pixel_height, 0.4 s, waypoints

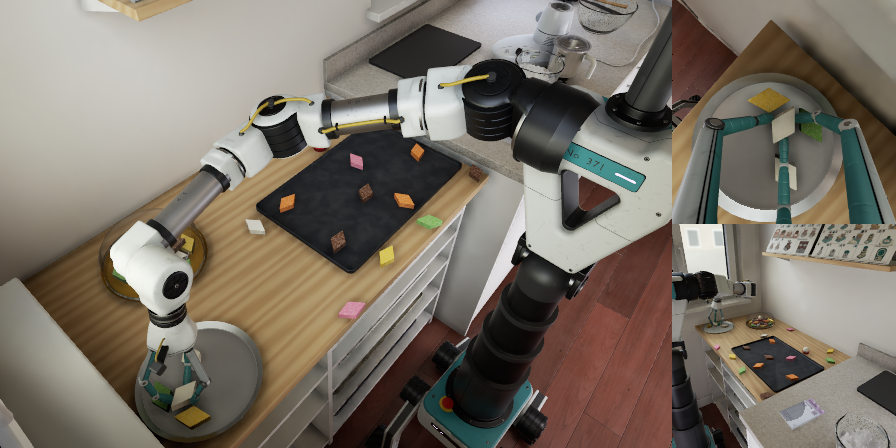R -291 886 361, -6 97 -25, -88 7 48, 36, tips 0 -25 199, 21 12 199, -21 12 199. Base. Camera 915, 0 74 67, 100 0 0

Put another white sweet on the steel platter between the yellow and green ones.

R182392029500500500505t500498500i502501500m498502500 B500500500
